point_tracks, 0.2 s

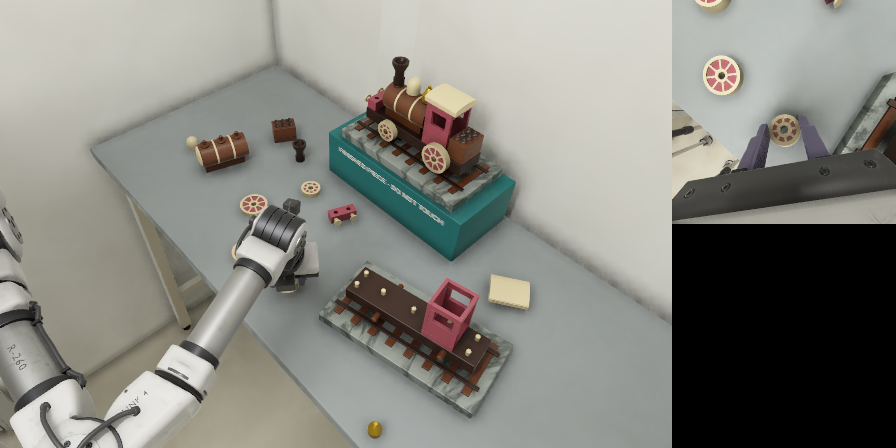R -89 101 956, -3 39 92, 100 -7 7, 40. Base. Camera 813, 0 -67 -74
0: (282.2, 256.3, 0.846)
1: (269.3, 279.9, 0.954)
2: (302.7, 277.2, 0.958)
base: (0.000, 0.000, 0.000)

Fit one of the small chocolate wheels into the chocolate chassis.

0: (280.8, 239.8, 0.859)
1: (271.0, 278.4, 0.954)
2: (299.6, 276.2, 0.958)
